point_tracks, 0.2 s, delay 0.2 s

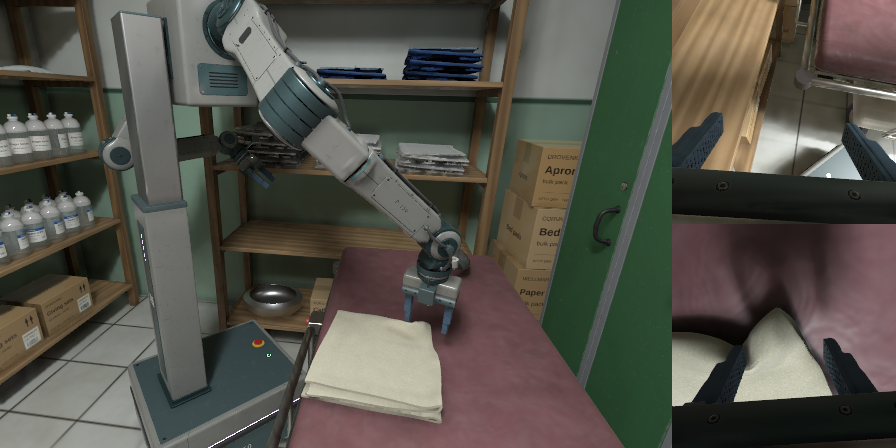R 200 215 802, 0 90 44, 89 20 -42, 71. L -259 -164 1405, 71 67 22, -2 33 -94, 110. Camera 1199, 2 -94 -33
0: (431.7, 275.0, 0.749)
1: (405.5, 313.8, 0.821)
2: (446.2, 326.8, 0.783)
10: (244.2, 158.7, 1.378)
11: (264.7, 184.5, 1.343)
12: (271.0, 177.1, 1.466)

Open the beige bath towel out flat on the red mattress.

0: (441.7, 289.2, 0.657)
1: (415.4, 337.1, 0.714)
2: (449.6, 345.0, 0.697)
10: (244.1, 158.7, 1.378)
11: (264.5, 184.4, 1.343)
12: (270.9, 177.1, 1.466)
